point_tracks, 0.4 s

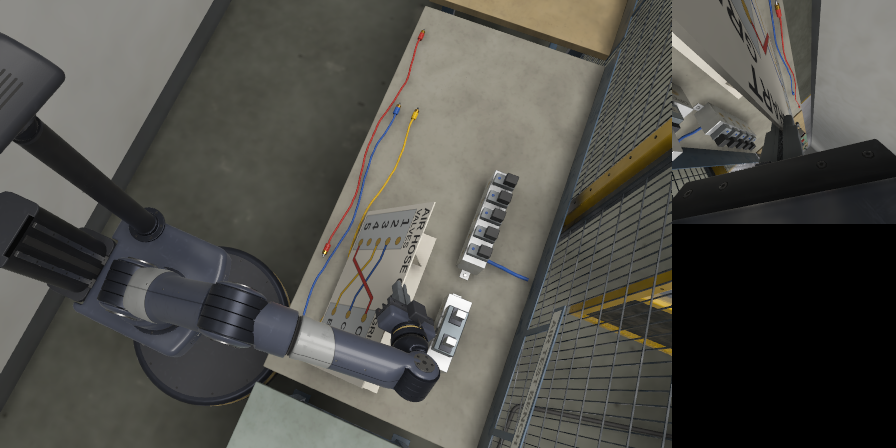R 133 136 1155, -3 -59 81, -81 -45 -37, 3. Base. Camera 2292, -3 -28 -96
0: (406.4, 331.2, 1.058)
1: (402.7, 290.3, 1.159)
2: (394.3, 285.8, 1.150)
base: (0.000, 0.000, 0.000)

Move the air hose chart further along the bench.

0: (406.1, 331.2, 1.056)
1: (401.6, 290.0, 1.156)
2: (394.3, 286.0, 1.149)
